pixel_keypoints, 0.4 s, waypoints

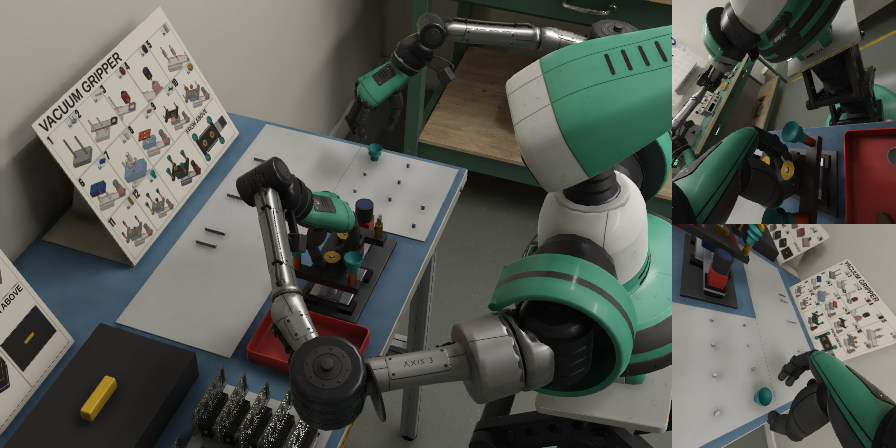R 77 -185 1864, -4 68 74, -91 27 -30, 44, tips 15 18 124, 23 77 125, 6 76 125, -10 40 66, -21 39 59. L -8 50 1543, -5 63 78, -95 22 -23, 21, tips 21 -29 124, 24 -67 125, 6 -64 126, -10 -40 59, -22 -40 54. Base. Camera 1169, 0 -75 -66

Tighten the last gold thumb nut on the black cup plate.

R543284500554351500522364499t500501500i500500500m501500500r500500500l500500499 L498474500478551499510540501t496507500i500495500m500492499r500500502l501501502 B500500500
